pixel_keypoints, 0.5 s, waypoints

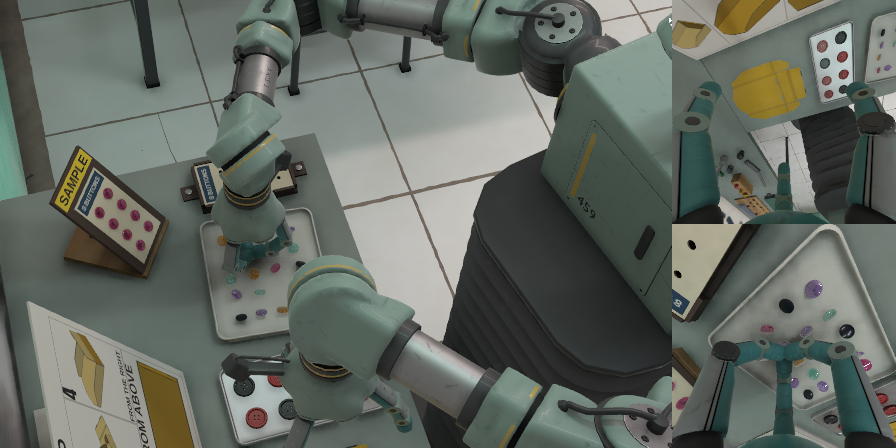R -118 42 1543, -4 55 83, 53 72 -45, 0, tips 0 -7 133, 6 4 134, -7 4 133. L -11 204 1171, -4 55 84, -48 -74 47, 142, tips 0 82 147, 71 -41 147, -71 -41 147. Base. Camera 1331, 4 -55 -84

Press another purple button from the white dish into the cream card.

R412470500406527503421558497t500489500i509505499m491505499 L492714500 B500500500
